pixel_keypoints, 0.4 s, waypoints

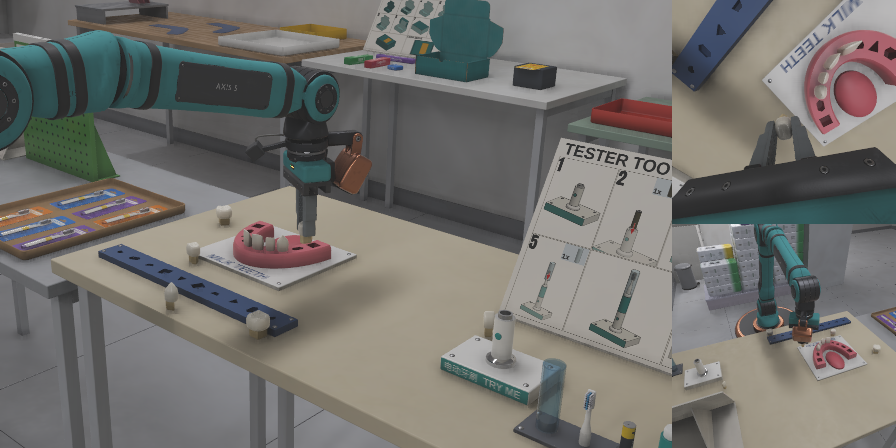R -50 4 1453, -2 94 34, -35 -32 88, 21. Camera 1404, 2 -94 -34

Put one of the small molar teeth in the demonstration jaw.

R462394539466498541458488537
